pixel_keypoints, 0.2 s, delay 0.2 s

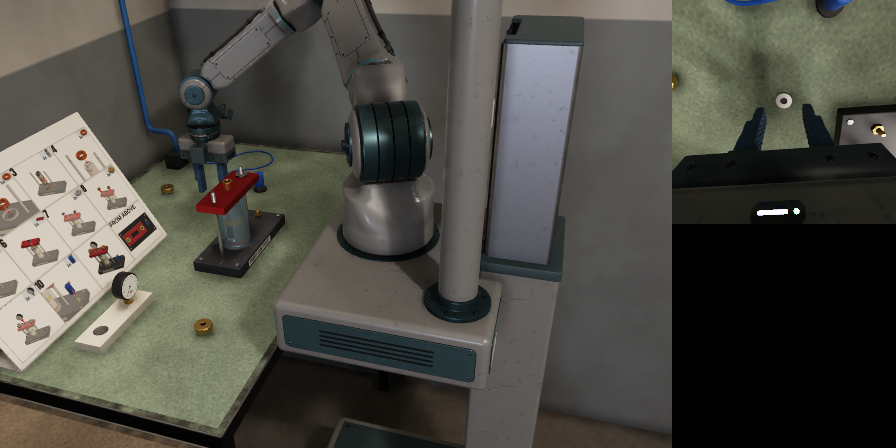R -273 -81 1385, 4 87 50, 95 13 -29, 42. Base. Camera 671, -5 -86 -50

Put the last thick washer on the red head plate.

R371379505366451506391455506 B500500500
